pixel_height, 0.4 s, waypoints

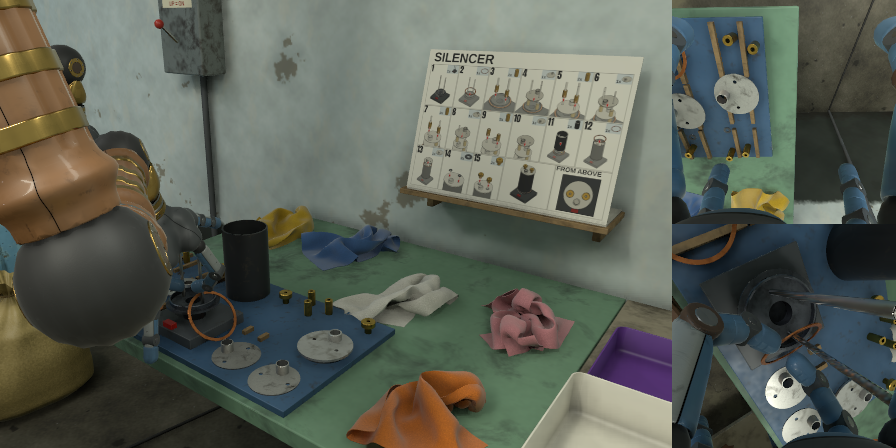R -252 442 912, 18 90 40, 96 -8 -26, 15, tips 0 -17 163, 146 0 158, 0 17 163, -146 0 157. L -516 371 1138, 0 100 0, -99 0 -11, 195, tips 0 110 179, 110 0 179, 0 -110 179, -110 0 179. Base. Camera 540, 0 33 94, 100 0 0

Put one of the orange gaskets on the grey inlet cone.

R192300075499517497501t500500500i500500500m500500500r500500500 L083208169 B500500500
